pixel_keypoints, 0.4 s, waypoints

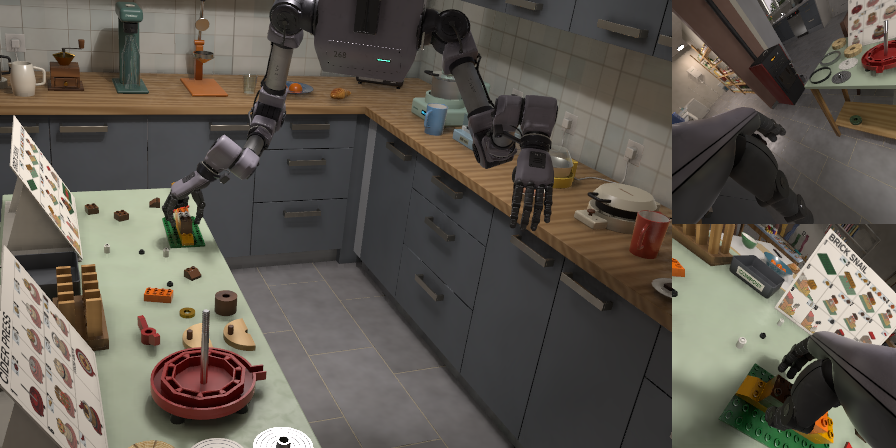R -419 -10 1982, -10 91 40, -94 4 -33, 49, tips 15 14 124, 23 79 126, 5 78 125, -11 40 63, -27 38 57. L 386 -23 1527, -10 91 40, 17 -38 91, 96, tips 15 12 123, 26 -105 124, 5 -106 125, -16 -106 122, -40 -102 103. Base. Camera 1730, 10 -91 -40

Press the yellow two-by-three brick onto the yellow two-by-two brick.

R340409496350468497328471495t500500500i500500500m500500500r500500502l500500502 L690403500 B500500500
